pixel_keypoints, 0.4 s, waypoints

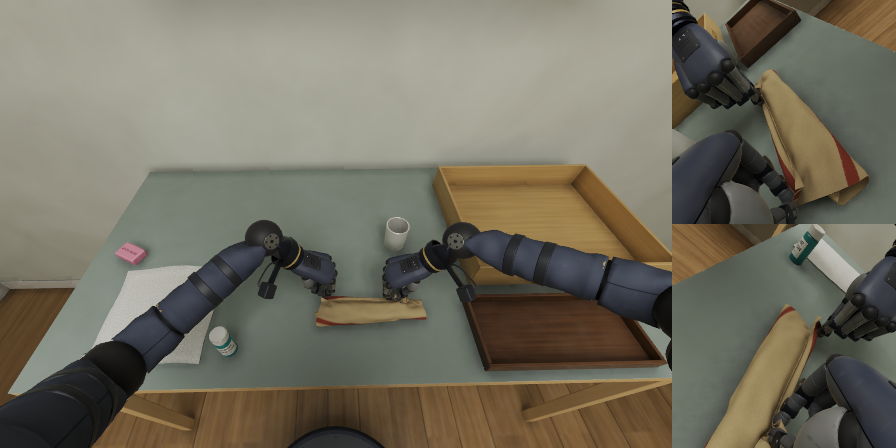R 145 177 700, 0 66 75, -100 4 -4, 0, tips 15 42 122, 17 56 124, 6 45 63, -10 43 56, -22 42 51. L -37 169 704, 1 66 75, -100 -1 2, 0, tips 13 -45 122, 16 -55 124, 7 -45 63, -10 -43 56, -22 -41 51. Base. Head 0 49. Camera 673, 0 -66 -75

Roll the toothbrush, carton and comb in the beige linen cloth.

R565571515561609513553610513t501514494i502487495m500500501r500500500l501500501 L482564516480603514488603514t504485494i503516493m500501501r500500500l500500500 B500500500
